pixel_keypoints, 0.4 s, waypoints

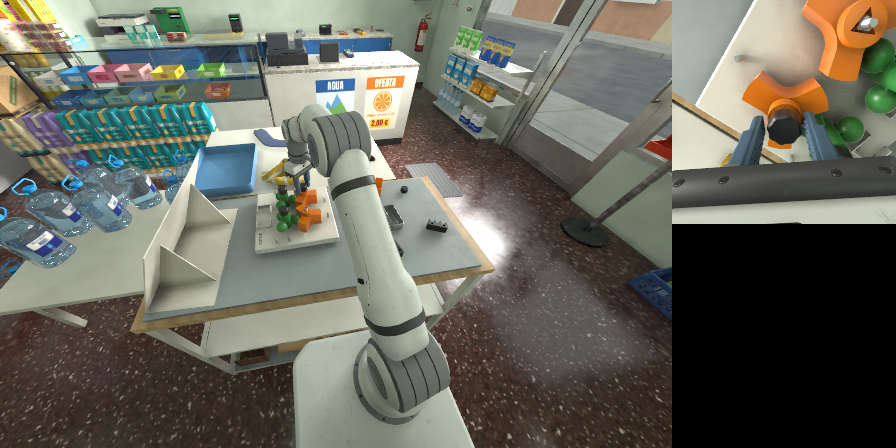R -129 -144 871, 0 67 74, -59 60 -54, 41. Base. Camera 678, 0 -67 -74

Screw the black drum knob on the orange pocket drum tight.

R462403499464436503468450496 B500500500
